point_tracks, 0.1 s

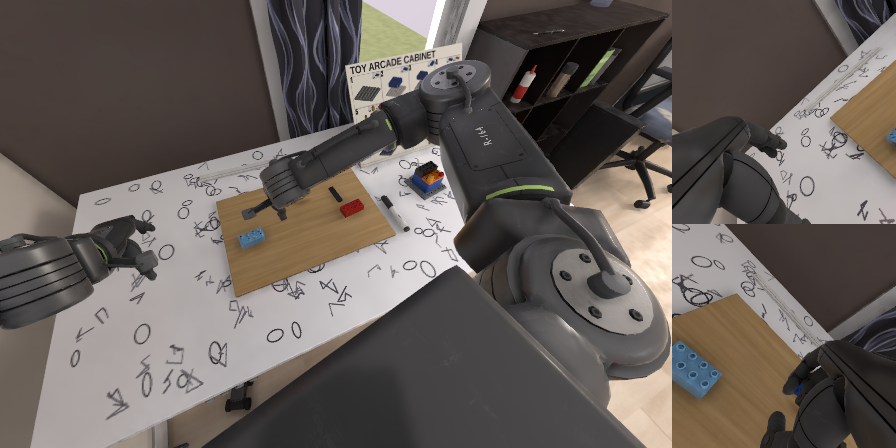R -142 -32 617, 1 58 82, -47 -72 52, 10, tips 14 23 91, 15 55 92, 6 37 62, -9 34 55, -18 33 50. L -335 48 442, -7 44 90, 39 84 -38, 81, tips 12 8 104, 20 -86 105, 5 -87 105, -9 -34 55, -18 -33 50. Base. Head -33 55. Camera 1293, 0 -58 -82
0: (266.9, 174.6, 0.519)
1: (280.2, 214.4, 0.609)
2: (276.0, 206.0, 0.625)
3: (0.014, 0.023, 0.091)
4: (0.015, 0.055, 0.092)
5: (0.006, 0.037, 0.062)
6: (-0.009, 0.034, 0.055)
7: (-0.018, 0.033, 0.050)
10: (92.7, 219.3, 0.334)
11: (150.1, 275.7, 0.422)
12: (144.3, 226.0, 0.461)
13: (0.012, 0.008, 0.104)
14: (0.020, -0.086, 0.105)
15: (0.005, -0.087, 0.105)
16: (-0.009, -0.034, 0.055)
17: (-0.018, -0.033, 0.050)
base: (0.000, 0.000, 0.000)
head: (-0.578, 0.953)

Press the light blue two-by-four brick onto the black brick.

0: (241.7, 180.3, 0.508)
1: (259.0, 220.1, 0.598)
2: (255.1, 211.5, 0.613)
3: (0.014, 0.024, 0.091)
4: (0.014, 0.055, 0.091)
10: (92.5, 219.4, 0.334)
11: (150.0, 275.8, 0.422)
12: (144.3, 226.0, 0.461)
13: (0.013, 0.008, 0.104)
14: (0.020, -0.085, 0.105)
